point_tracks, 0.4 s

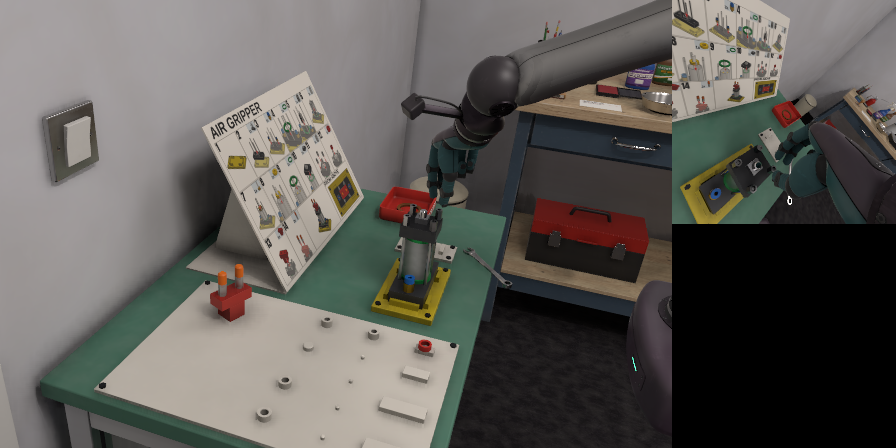R 169 -48 1021, -6 89 46, -11 -46 88, 14, tips 15 32 124, 24 61 125, 6 62 125, -10 40 66, -21 39 60. Base. Camera 588, 6 -89 -46
0: (451.3, 121.0, 0.966)
1: (443.2, 197.7, 1.006)
2: (437.8, 188.6, 1.036)
3: (0.015, 0.032, 0.124)
4: (0.024, 0.061, 0.125)
5: (0.006, 0.062, 0.125)
6: (-0.010, 0.040, 0.066)
7: (-0.021, 0.039, 0.060)
base: (0.000, 0.000, 0.000)

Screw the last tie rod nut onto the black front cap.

0: (449.3, 136.5, 0.978)
1: (441.6, 211.9, 1.017)
2: (435.7, 202.4, 1.048)
3: (0.015, 0.033, 0.124)
4: (0.024, 0.061, 0.126)
